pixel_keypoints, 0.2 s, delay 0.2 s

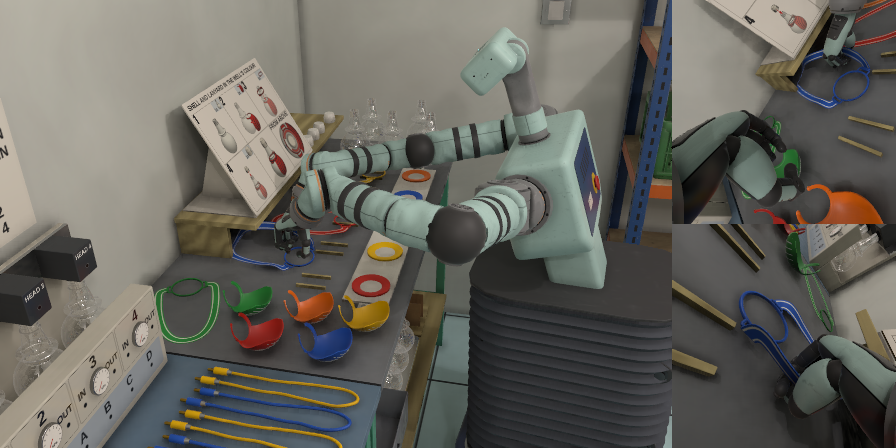R -110 52 1623, -8 82 56, -65 38 -66, 0, tips 11 47 83, 20 20 77, 5 38 53. L -87 65 1336, 4 88 46, 81 24 -53, 9, tips 14 -24 91, 15 -55 92, 5 -37 63. Base. Camera 1596, -5 -88 -47

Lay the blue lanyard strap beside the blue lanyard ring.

R457467500t507510491i500500501m500500500 L452467500463550499450542501t500500500i500500500m500500500 B500500500
